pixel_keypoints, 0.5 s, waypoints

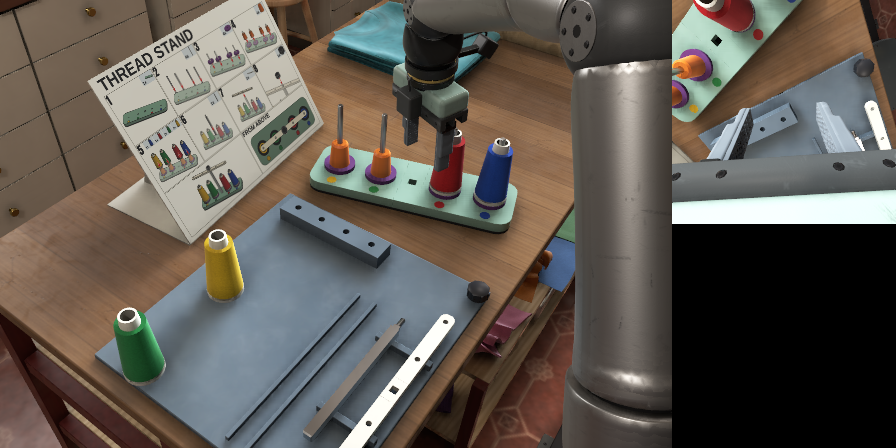R 133 -111 946, 5 71 71, 52 58 -62, 64. Base. Camera 762, 1 -73 -68

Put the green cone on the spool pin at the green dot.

R467347398461428412499473414 B500500500
